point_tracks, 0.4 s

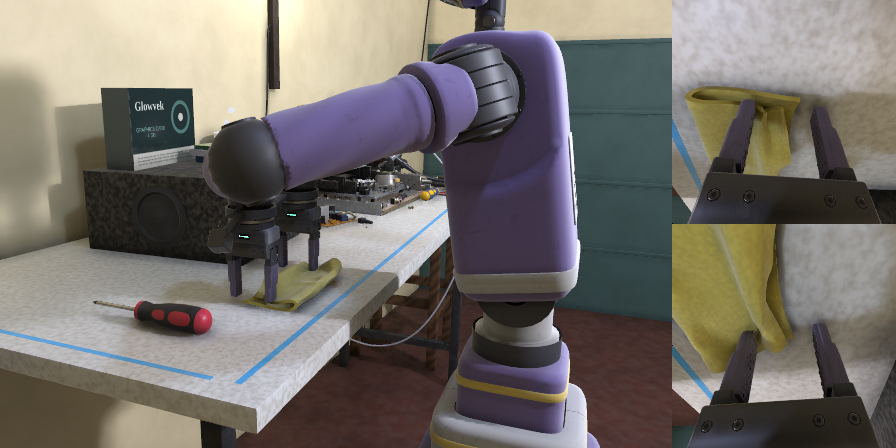R -63 62 980, 0 97 23, -92 -9 38, 45. L -117 93 838, -1 97 22, -92 -9 37, 45. Camera 298, 0 -98 -22
0: (296.1, 188.7, 0.953)
1: (314.8, 262.3, 0.968)
2: (279.6, 257.9, 0.992)
10: (249.9, 205.7, 0.811)
11: (232.5, 285.7, 0.850)
12: (272.5, 291.8, 0.825)

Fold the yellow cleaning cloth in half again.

0: (295.6, 187.9, 0.953)
1: (314.2, 261.6, 0.968)
2: (279.1, 257.2, 0.992)
10: (249.1, 204.7, 0.811)
11: (231.6, 284.7, 0.850)
12: (271.6, 290.8, 0.826)
